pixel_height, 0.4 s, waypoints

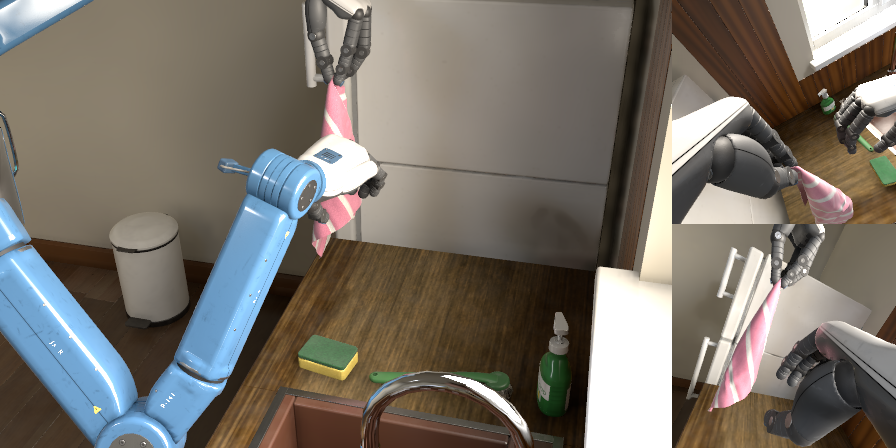R -34 696 1238, 6 86 50, 54 -45 72, 50, tips 21 31 177, 30 102 178, 6 102 178, -18 103 173, -39 105 155. L -22 534 1411, -6 99 -16, -95 -1 30, 0, tips 21 -56 178, 30 -75 179, 6 -70 179, -17 -70 173, -40 -73 155. Camera 1001, -2 52 86, 100 4 0

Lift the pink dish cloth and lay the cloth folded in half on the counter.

R332198305500500500501t500500500i500500500m500500500r500500500l500500500 L335072467500500500501t502480493i499513495m500505497r500500500l500500500
